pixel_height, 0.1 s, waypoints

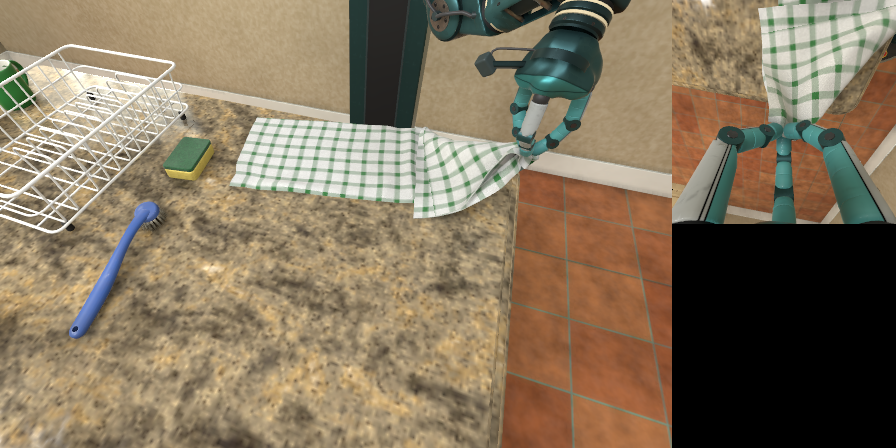R 282 358 423, 3 99 -10, 66 5 75, 2, tips 0 -10 150, 7 4 150, -8 5 153. Camera 498, -3 79 61, 100 4 0

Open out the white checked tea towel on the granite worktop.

R550173088503503499529t500523485i470483474m535480467
